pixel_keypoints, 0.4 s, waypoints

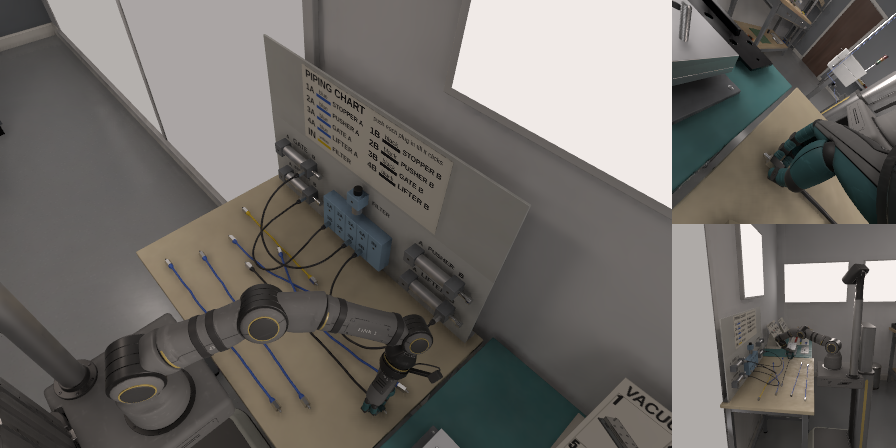R 98 408 1032, 6 64 77, -76 53 -38, 10, tips 12 29 104, 18 51 105, 3 51 105. Base. Camera 1058, 1 -66 -75

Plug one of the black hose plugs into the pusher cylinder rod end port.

R544736495547760494540770497t501512496i499492498m500498499 B500500500
